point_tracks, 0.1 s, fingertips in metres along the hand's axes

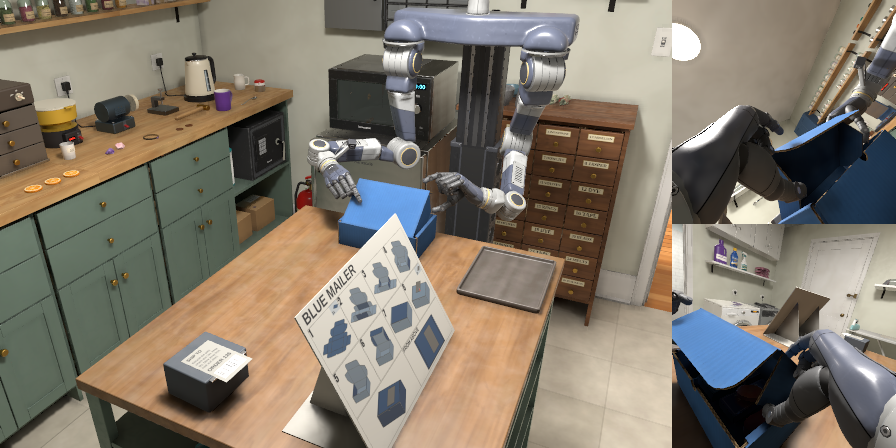R 66 -68 1691, 54 83 -9, -3 -9 -100, 47, tips 16 5 124, 15 92 125, 6 44 74, -10 41 66, -21 39 59. L 271 -83 1645, -93 36 -6, 33 90 30, 51, tips 15 -2 125, 15 -92 126, 7 -43 74, -10 -41 66, -21 -39 60. Base. Camera 1685, -2 -89 -45
0: (335.2, 165.5, 1.702)
1: (357.5, 201.0, 1.724)
2: (357.7, 198.0, 1.657)
3 thumb: (0.016, 0.005, 0.124)
4 index: (0.015, 0.092, 0.125)
5 middle: (0.006, 0.044, 0.074)
6 ring: (-0.010, 0.041, 0.066)
7 little: (-0.021, 0.039, 0.059)
10: (469.7, 178.8, 1.653)
11: (434.3, 205.2, 1.656)
12: (427.3, 182.3, 1.635)
13 thumb: (0.015, -0.002, 0.125)
14 index: (0.015, -0.092, 0.126)
15 middle: (0.007, -0.043, 0.074)
16 ring: (-0.010, -0.041, 0.066)
17 little: (-0.021, -0.039, 0.060)
base: (0.000, 0.000, 0.000)

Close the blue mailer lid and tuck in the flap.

0: (334.9, 166.7, 1.700)
1: (357.2, 202.1, 1.734)
2: (357.6, 199.8, 1.653)
3 thumb: (0.008, -0.009, 0.121)
5 middle: (0.006, 0.044, 0.076)
6 ring: (-0.010, 0.041, 0.065)
10: (466.7, 173.0, 1.666)
11: (434.5, 203.1, 1.675)
12: (425.6, 182.1, 1.647)
13 thumb: (0.016, -0.001, 0.125)
15 middle: (0.007, -0.043, 0.075)
